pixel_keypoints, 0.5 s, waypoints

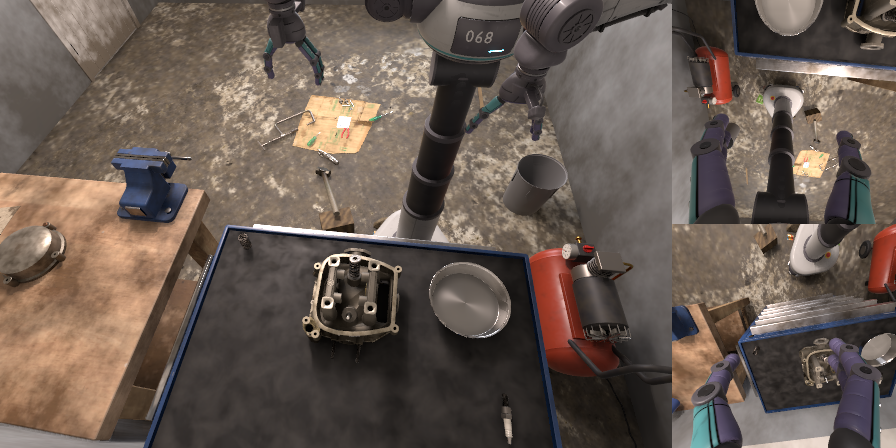R -68 -248 549, 7 54 84, 97 16 -18, 73, tips 0 -43 96, 8 42 97, -8 42 97. L 262 -148 521, 5 53 85, -99 -9 12, 83, tips 0 50 96, 8 -49 97, -8 -49 97. Camera 1624, -5 -53 -85

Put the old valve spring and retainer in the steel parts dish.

R462228538461332526490345511t500513500i500481500m500481500 L699250500
